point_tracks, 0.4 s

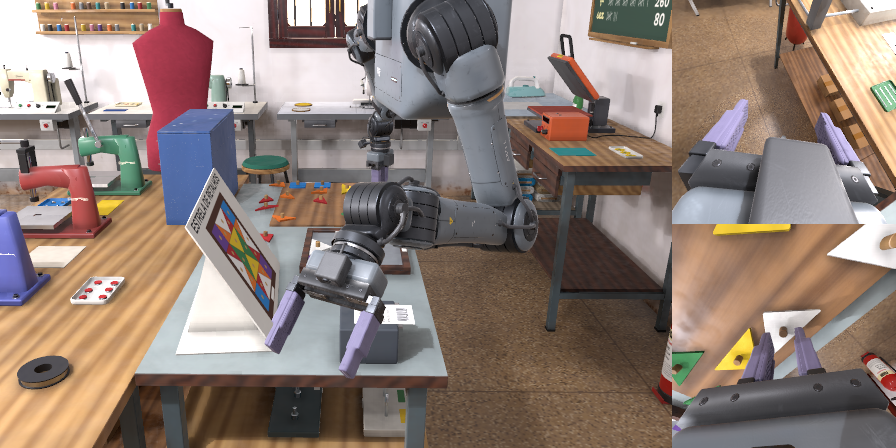R 149 -131 2105, 1 94 34, 62 -27 74, 30. L -29 152 732, -40 83 -39, -86 -18 49, 94. Base. Camera 1489, 0 -94 -34
0: (379.3, 150.1, 2.064)
1: (374.6, 186.3, 2.087)
2: (382.9, 183.0, 2.123)
10: (349.5, 264.8, 0.780)
11: (271.8, 338.6, 0.760)
12: (352.2, 365.2, 0.704)
base: (0.000, 0.000, 0.000)

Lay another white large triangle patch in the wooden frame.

0: (378.8, 155.4, 2.070)
1: (374.0, 191.3, 2.093)
2: (382.3, 187.9, 2.130)
10: (349.7, 264.8, 0.779)
11: (272.0, 338.6, 0.760)
12: (352.4, 365.2, 0.704)
